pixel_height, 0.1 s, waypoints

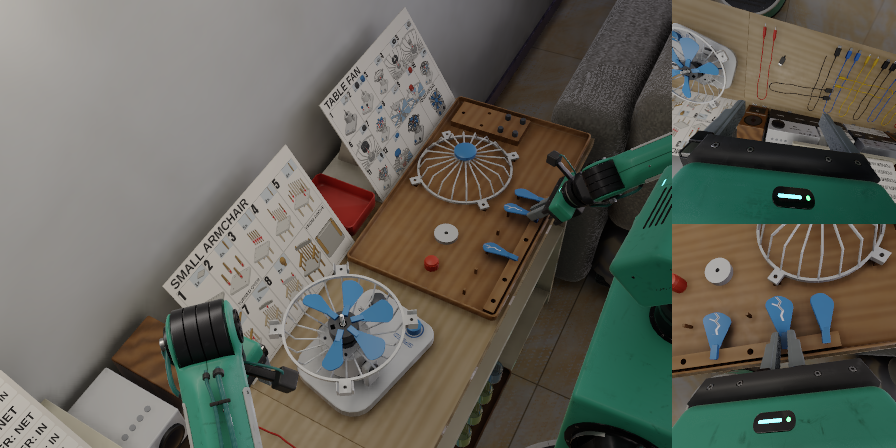R 328 1270 1059, -52 80 31, 52 0 86, 11. L -222 893 422, 0 100 0, -48 0 -88, 110. Base. Camera 1322, -8 76 64, 99 10 0

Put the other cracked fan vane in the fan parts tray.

R534212050500500500497 L240412429500500500500 B500501500
